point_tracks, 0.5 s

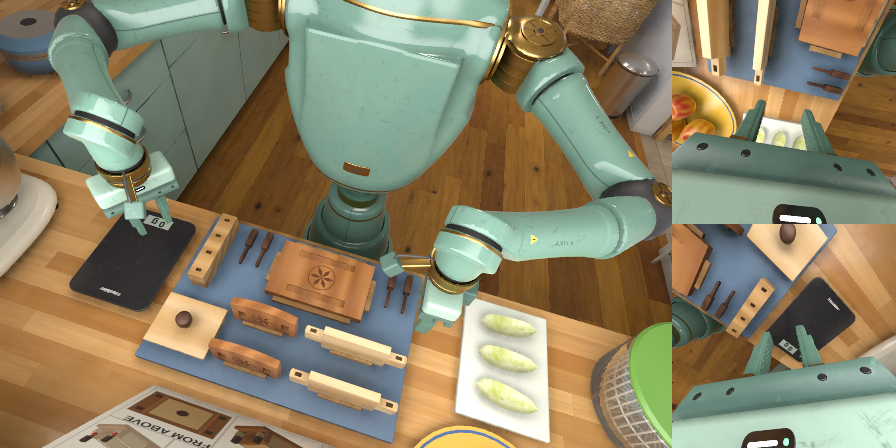R -312 -5 672, -8 58 81, -79 46 -41, 34. L 146 140 643, -9 58 81, 28 -76 58, 51. Base. Camera 758, 9 -58 -81
0: (128.1, 172.0, 0.574)
1: (167.3, 212.9, 0.683)
2: (136.6, 227.2, 0.661)
10: (448.1, 273.5, 0.547)
11: (427.4, 290.1, 0.664)
12: (420.9, 328.4, 0.623)
base: (0.000, 0.000, 0.000)

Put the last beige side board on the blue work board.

0: (128.2, 171.9, 0.574)
1: (167.3, 212.9, 0.682)
2: (136.5, 227.2, 0.660)
10: (510.3, 251.5, 0.542)
11: (478.8, 271.6, 0.659)
12: (475.5, 309.2, 0.619)
